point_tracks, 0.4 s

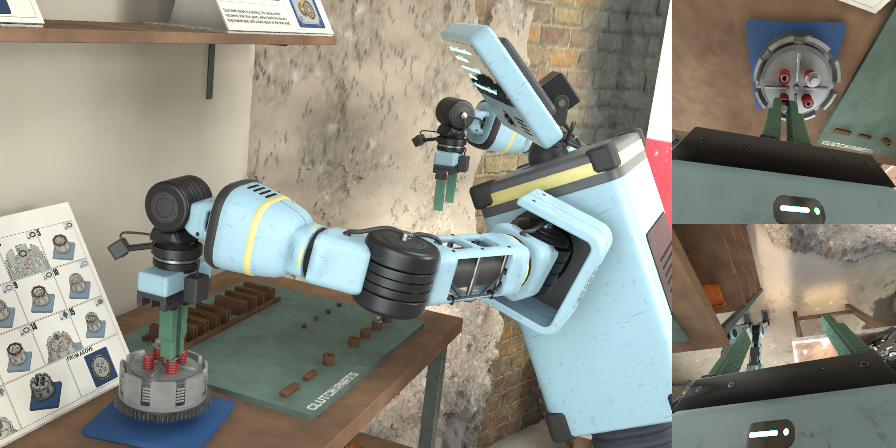R 255 -53 2054, -9 97 23, 35 -19 92, 100. L -230 173 1227, -9 97 24, 41 -18 89, 9. Base. Camera 602, 9 -97 -24
0: (449.3, 150.0, 2.026)
1: (437.2, 204.8, 1.999)
2: (449.0, 196.3, 2.109)
10: (175.2, 264.6, 1.198)
11: (176.9, 343.0, 1.239)
12: (165.0, 349.4, 1.214)
base: (0.000, 0.000, 0.000)

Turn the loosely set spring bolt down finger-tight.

0: (449.4, 150.1, 2.026)
1: (437.3, 204.8, 1.998)
2: (449.1, 196.4, 2.109)
10: (175.4, 265.4, 1.198)
11: (178.6, 346.9, 1.229)
12: (164.2, 347.2, 1.223)
